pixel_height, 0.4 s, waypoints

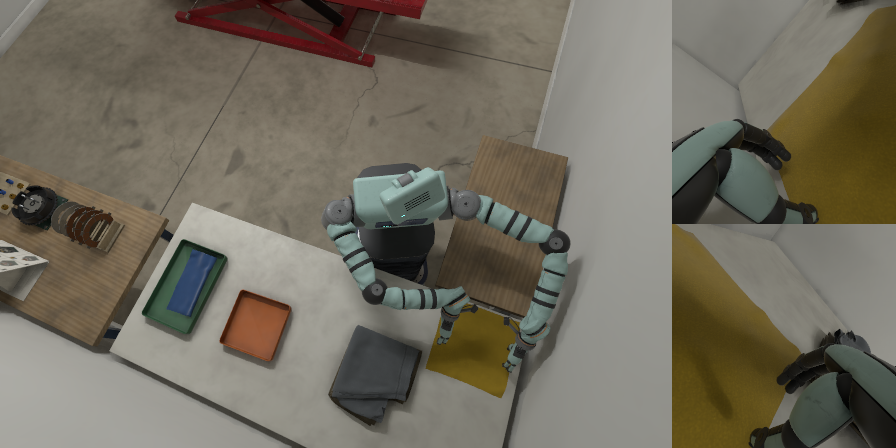R 259 1543 132, -2 100 -2, -36 -3 -93, 48, tips 13 9 104, 18 69 105, 4 70 105. L 481 1543 43, -1 100 -3, 37 3 93, 48, tips 13 -9 104, 18 -69 105, 3 -70 105. Base. Camera 1580, -9 93 36, 99 10 0

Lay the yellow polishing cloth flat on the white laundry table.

R442331022501501499501t499499500i500501500m500500500 L505355022501500499500t500500500i500500500m500500500 B500500500
